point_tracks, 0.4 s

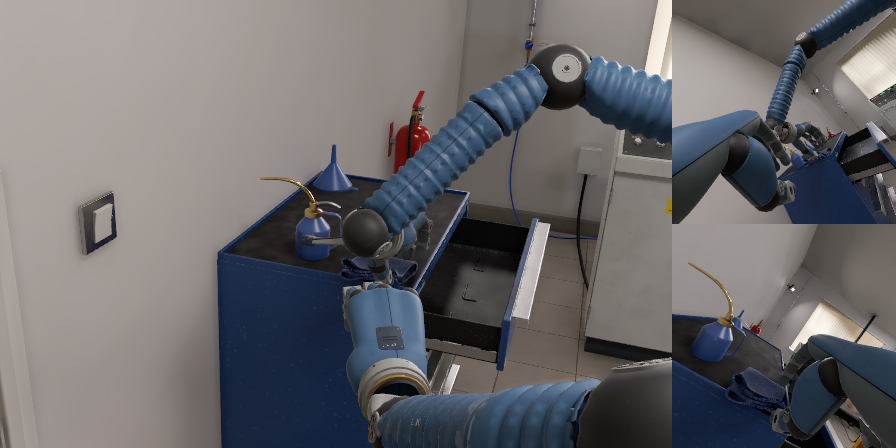R 117 81 1530, 15 64 75, 35 -75 56, 50, tips 26 37 198, 37 113 200, 7 113 200, -22 114 193. L 74 185 1141, -10 30 95, 3 95 -30, 35, tips 26 -45 198, 37 -105 200, 7 -105 199, -22 -106 194. Camera 840, 4 -93 -37
0: (385.5, 225.4, 1.440)
1: (386.2, 275.3, 1.511)
2: (396.3, 249.2, 1.550)
3: (0.026, 0.037, 0.198)
4: (0.037, 0.113, 0.200)
5: (0.007, 0.113, 0.200)
6: (-0.022, 0.114, 0.193)
10: (396.5, 329.5, 1.028)
11: (383.7, 360.1, 1.133)
12: (382.0, 324.9, 1.150)
13: (0.026, -0.045, 0.198)
14: (0.037, -0.105, 0.200)
15: (0.007, -0.105, 0.199)
16: (-0.022, -0.106, 0.194)

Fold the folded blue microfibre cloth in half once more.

0: (385.0, 226.2, 1.437)
1: (385.7, 276.2, 1.508)
2: (395.9, 250.0, 1.547)
3: (0.027, 0.037, 0.198)
5: (0.007, 0.112, 0.200)
6: (-0.022, 0.113, 0.193)
10: (396.7, 329.2, 1.028)
11: (383.8, 359.8, 1.133)
12: (382.1, 324.8, 1.150)
